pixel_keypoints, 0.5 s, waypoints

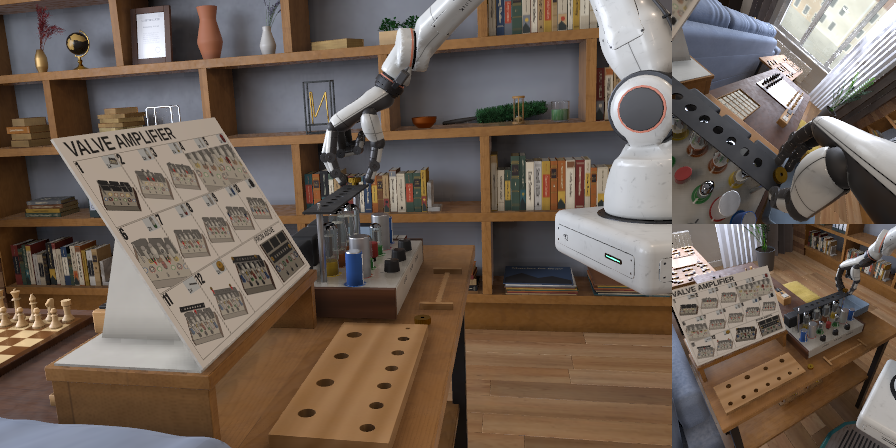R 44 -106 1452, 7 98 21, -98 3 18, 36, tips 21 38 177, 34 95 178, 9 96 178, -14 57 94, -31 55 84. Base. Camera 1178, -6 -98 -20

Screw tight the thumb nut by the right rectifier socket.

R515344502529423516506429486t500500500i500499500m500500500r500500500l500501500 B500500500
